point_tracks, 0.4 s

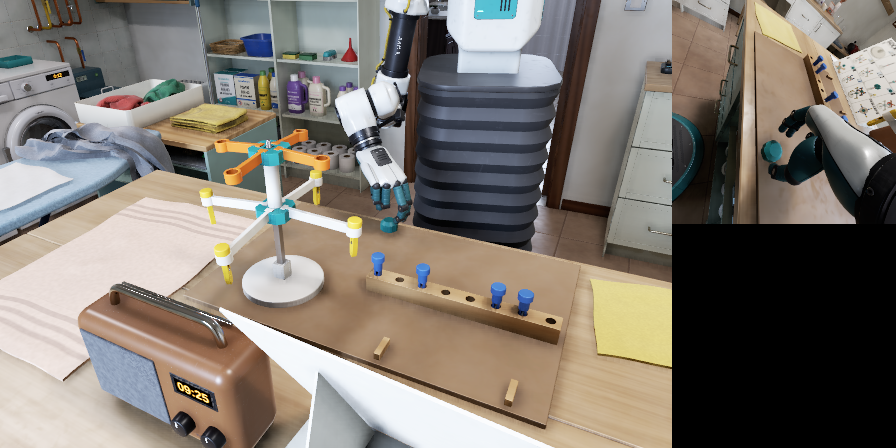R 113 -28 1060, 4 87 49, 53 40 -75, 52, tips 15 13 124, 24 81 125, 7 80 125, -10 40 66, -22 39 59. Base. Camera 553, -4 -87 -49
0: (389.5, 156.7, 1.001)
1: (378.5, 203.4, 1.087)
2: (399.3, 216.4, 1.032)
3: (0.015, 0.013, 0.124)
4: (0.024, 0.081, 0.125)
5: (0.007, 0.080, 0.125)
6: (-0.010, 0.040, 0.066)
7: (-0.022, 0.039, 0.059)
base: (0.000, 0.000, 0.000)

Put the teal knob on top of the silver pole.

0: (389.9, 168.6, 1.012)
1: (379.0, 214.0, 1.098)
2: (399.4, 227.4, 1.044)
7: (-0.021, 0.038, 0.059)
